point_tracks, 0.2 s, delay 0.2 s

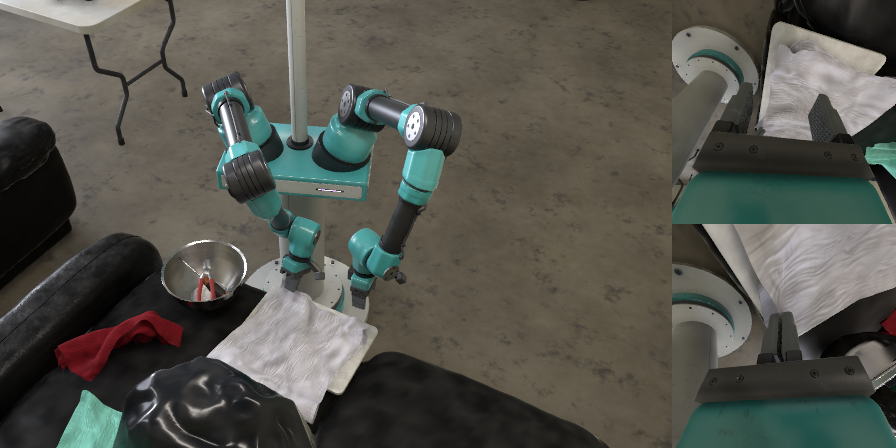R -140 195 1975, -26 89 38, -54 19 -82, 2. L 80 202 1798, -2 74 68, -40 61 -68, 70. Camera 2057, 1 -73 -69
0: (299.4, 251.9, 1.930)
1: (292.6, 284.1, 1.984)
2: (288.4, 286.1, 1.966)
10: (365.2, 264.4, 1.717)
11: (357.2, 304.4, 1.768)
12: (368.8, 282.7, 1.829)

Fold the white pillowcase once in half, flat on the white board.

0: (305.2, 253.0, 1.958)
1: (296.4, 285.7, 2.005)
2: (291.8, 287.3, 1.984)
